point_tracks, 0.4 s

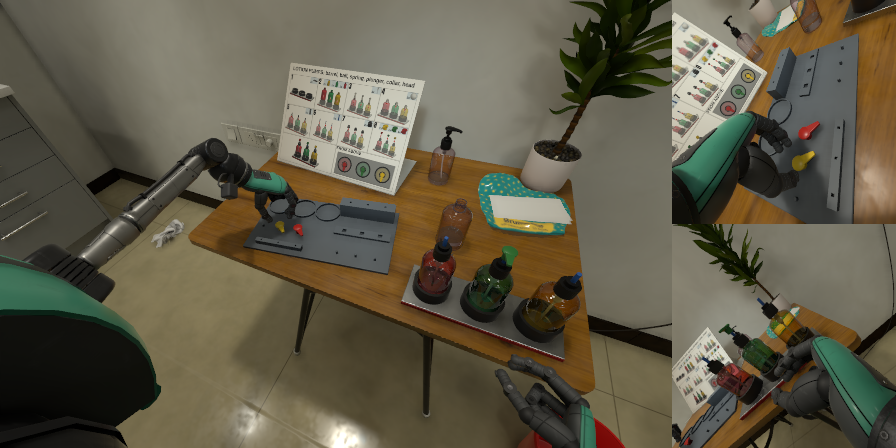R 264 221 445, -50 -49 72, 86 -40 33, 15, tips 15 32 124, 23 62 125, 6 62 125, -10 40 66, -21 39 60. L -142 -22 741, 5 70 71, -92 31 -25, 33, tips 15 -23 125, 24 -71 126, 6 -70 125, -10 -40 66, -21 -39 60. Base. Head 27 39. Camera 1303, -5 -70 -71
0: (602.8, 454.4, 0.359)
1: (503.1, 377.3, 0.439)
2: (518.7, 364.2, 0.451)
3: (0.015, 0.032, 0.124)
4: (0.023, 0.062, 0.125)
5: (0.006, 0.062, 0.125)
6: (-0.010, 0.040, 0.066)
7: (-0.021, 0.039, 0.060)
10: (268.0, 174.8, 0.656)
11: (267.6, 217.3, 0.734)
12: (288.0, 211.0, 0.747)
13: (0.015, -0.023, 0.125)
14: (0.024, -0.071, 0.126)
15: (0.006, -0.070, 0.125)
16: (-0.010, -0.040, 0.066)
17: (-0.021, -0.039, 0.060)
base: (0.000, 0.000, 0.000)
head: (0.470, 0.679)

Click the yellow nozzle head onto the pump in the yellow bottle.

0: (602.8, 454.5, 0.359)
1: (503.1, 377.4, 0.439)
2: (518.8, 364.2, 0.451)
4: (0.023, 0.062, 0.126)
5: (0.006, 0.061, 0.125)
10: (268.2, 181.9, 0.666)
11: (268.7, 223.6, 0.744)
12: (288.5, 216.2, 0.759)
15: (0.006, -0.071, 0.126)
